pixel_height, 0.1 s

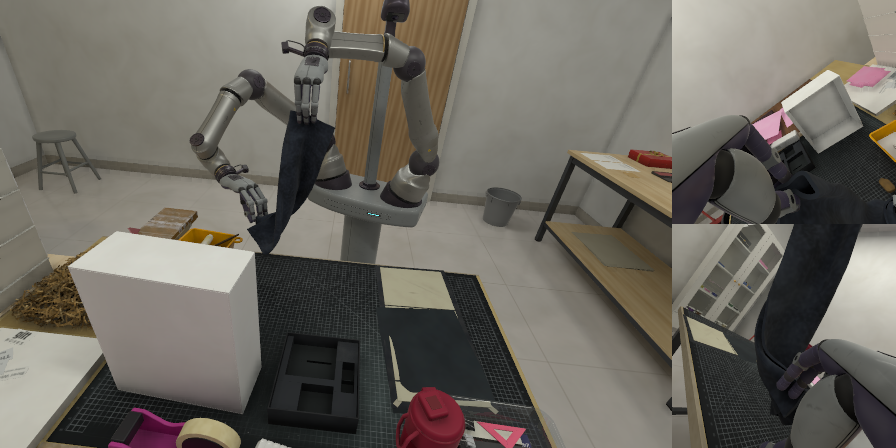R -204 519 902, 37 85 -37, 60 -53 -60, 60, tips 16 13 137, 26 90 138, 5 90 138, -15 90 134. L -70 209 882, -2 99 -12, 7 12 99, 0, tips 16 -39 137, 23 -54 138, 6 -54 138, -12 -52 134. Camera 654, 4 50 86, 100 -7 0

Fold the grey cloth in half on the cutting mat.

R256216135500500500501t500500500i500500500m500500500r499511500 L302116445500500500500t506461481i498523489m500512493r500500500
